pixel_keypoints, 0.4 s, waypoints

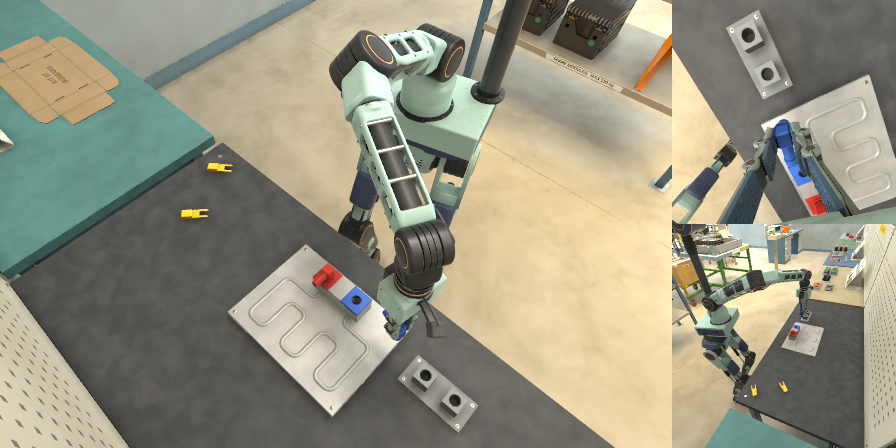R 121 192 871, 0 57 82, -81 49 -34, 21. Base. Camera 955, 0 -57 -82

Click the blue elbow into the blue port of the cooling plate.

R558587513552623510549636514 B500500500
